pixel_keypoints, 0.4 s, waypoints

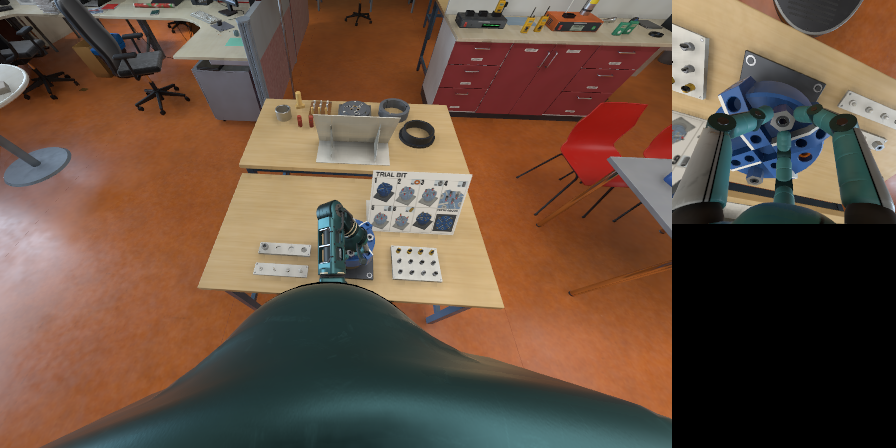R 54 103 832, 0 53 85, -98 -18 11, 29, tips 0 -24 153, 19 11 152, -19 11 152. Camera 964, 0 -53 -85

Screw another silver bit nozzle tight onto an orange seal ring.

R515517497522539502505541492t500495499i505503500m495503500
